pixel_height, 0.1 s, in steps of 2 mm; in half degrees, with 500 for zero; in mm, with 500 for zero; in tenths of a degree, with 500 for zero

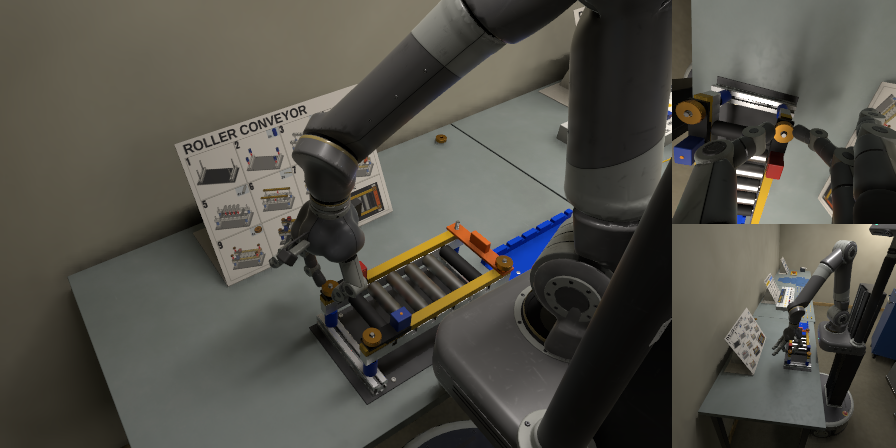R -21 692 607, -3 100 2, -71 -3 71, 22, tips 0 -24 175, 30 105 172, 0 22 177, -30 103 174. Base. Camera 1635, -1 67 74, 100 1 0

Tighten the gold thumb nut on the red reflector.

R329282471500529500485t500528487i500503498m500461479r500506496
